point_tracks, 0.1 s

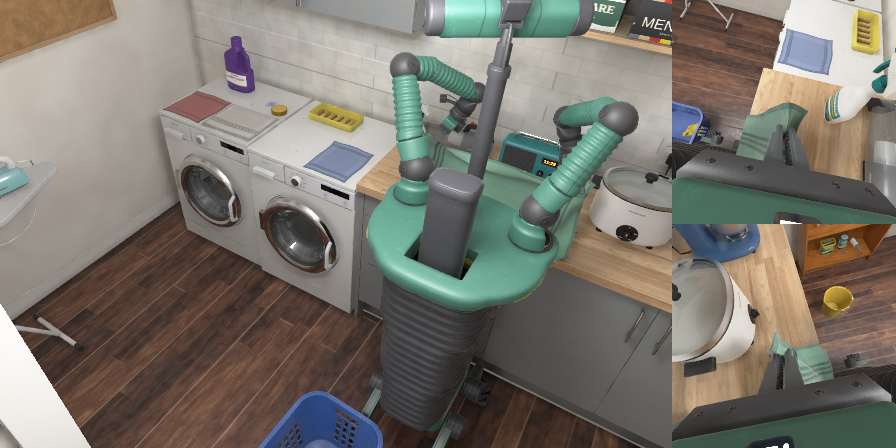R 830 -121 1767, 37 84 39, -54 54 -64, 6. L 376 -315 1984, -40 51 76, 54 -54 65, 7. Base. Camera 2205, 1 -75 -66
0: (573.5, 155.6, 1.720)
1: (581.3, 185.3, 1.775)
2: (579.4, 189.1, 1.759)
10: (452.1, 119.2, 1.893)
11: (435.6, 138.5, 1.993)
12: (432.6, 141.7, 1.976)
base: (0.000, 0.000, 0.000)

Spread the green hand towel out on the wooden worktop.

0: (570.4, 160.2, 1.777)
1: (581.0, 188.3, 1.827)
2: (579.2, 192.1, 1.811)
10: (455.8, 124.6, 1.943)
11: (438.9, 142.0, 2.045)
12: (435.9, 145.3, 2.027)
